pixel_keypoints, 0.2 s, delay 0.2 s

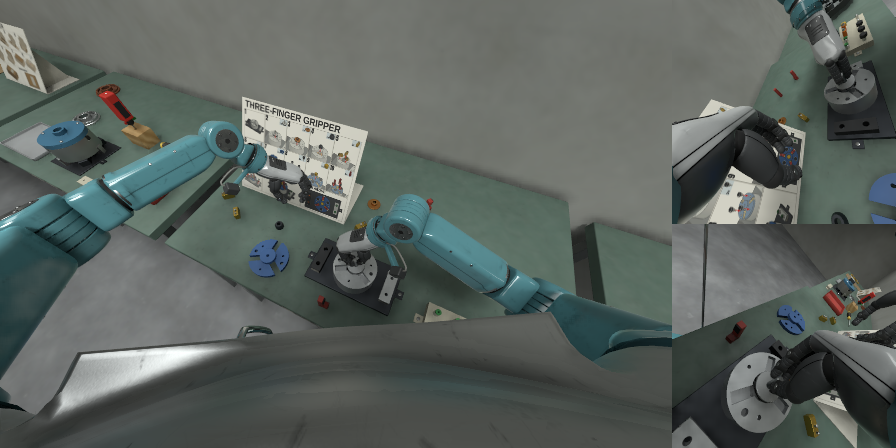R 50 95 582, 14 56 82, -95 -16 27, 3, tips 16 36 124, 24 53 126, 6 55 126. L -117 -70 605, 0 53 85, -97 21 -12, 30, tips 15 -24 124, 24 -69 125, 6 -70 125. Base. Camera 651, 0 -53 -85

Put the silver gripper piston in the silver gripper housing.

R514520513520555513515553509t500507498i499498500m500496499 L447410500t500500500i500500500m500500500 B500500500
